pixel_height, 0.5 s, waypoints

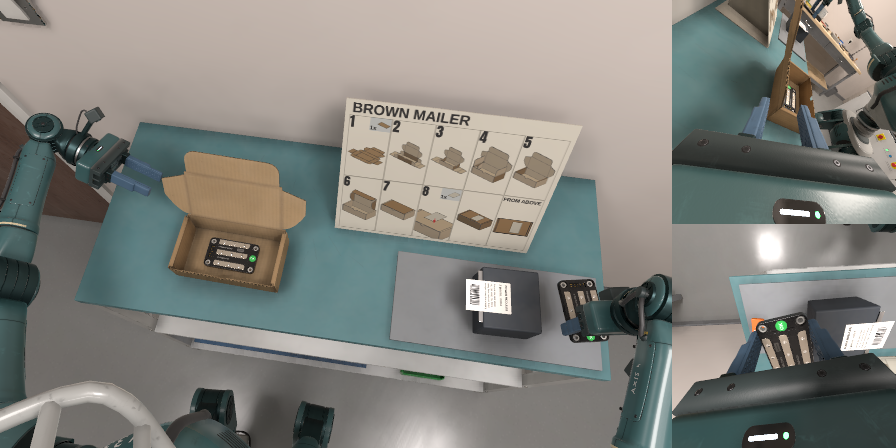R 441 795 132, 0 100 0, -100 0 -4, 65. L -371 814 425, 88 33 -33, -18 -43 -89, 40. Base. Camera 938, 0 93 38, 100 0 0

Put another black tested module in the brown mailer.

R475296151500453500495 L149181125 B500500500
